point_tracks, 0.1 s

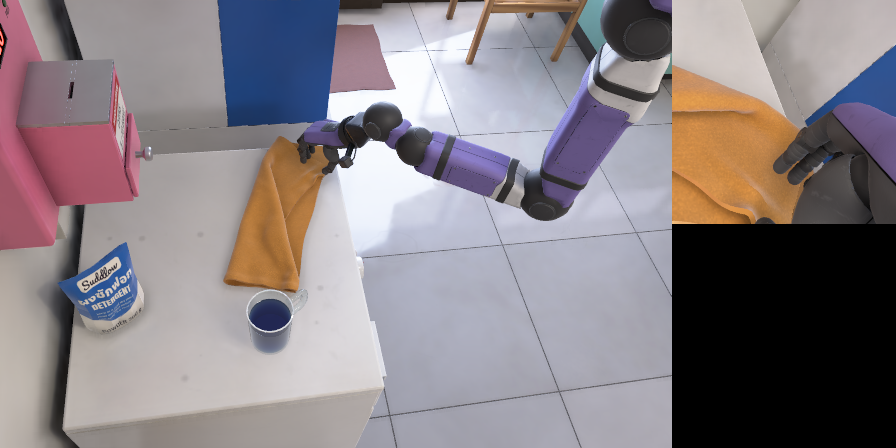R -46 -134 1272, -16 54 83, -83 -53 19, 38, tips 15 21 122, 21 74 123, 4 74 123, -13 74 120, -27 76 107. Base. Camera 1009, 9 -57 -81
0: (321.7, 125.3, 1.173)
1: (325.2, 169.0, 1.266)
2: (303.5, 155.6, 1.277)
3: (0.015, 0.021, 0.122)
4: (0.021, 0.074, 0.123)
5: (0.004, 0.074, 0.123)
6: (-0.013, 0.074, 0.120)
7: (-0.027, 0.076, 0.107)
base: (0.000, 0.000, 0.000)

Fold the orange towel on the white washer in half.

0: (321.1, 128.4, 1.180)
1: (324.6, 171.6, 1.273)
2: (303.1, 158.2, 1.284)
3: (0.014, 0.021, 0.122)
6: (-0.013, 0.074, 0.119)
7: (-0.027, 0.076, 0.108)
